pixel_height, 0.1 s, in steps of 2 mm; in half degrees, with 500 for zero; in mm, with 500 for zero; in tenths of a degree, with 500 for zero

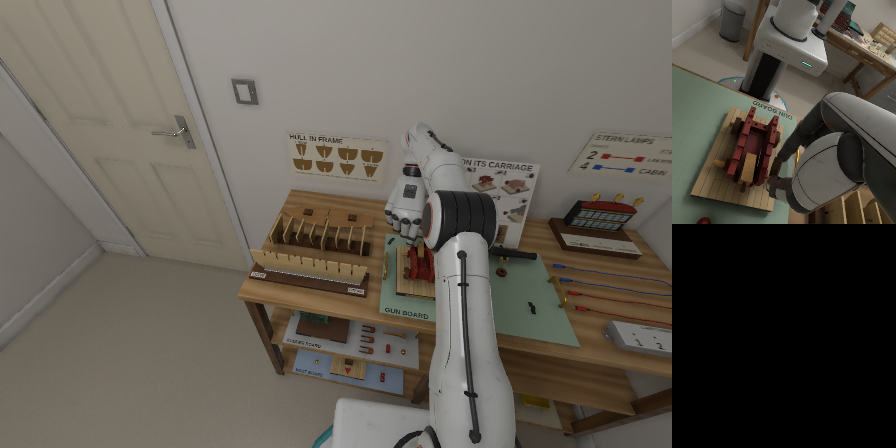R 241 630 593, 12 99 -2, -37 3 -93, 12, tips 22 43 176, 21 90 179, 9 63 90, -14 61 79, -32 59 72. Base. Camera 1538, 0 70 72, 100 0 0

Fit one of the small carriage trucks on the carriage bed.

R400243437490484475488t501508498i501491498m500500500r500500500l501500500 B500500500
